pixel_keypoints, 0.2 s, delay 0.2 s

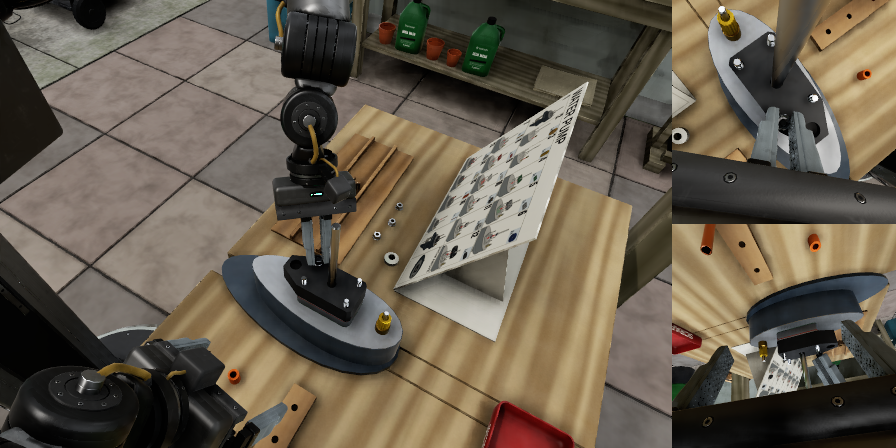R -112 174 467, 31 16 94, -80 -49 35, 110. L -27 46 631, 4 90 43, -98 12 -16, 12. Base. Camera 1468, 5 -63 -77

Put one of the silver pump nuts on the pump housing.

R323771500 L489433505475542507488545498 B500500500
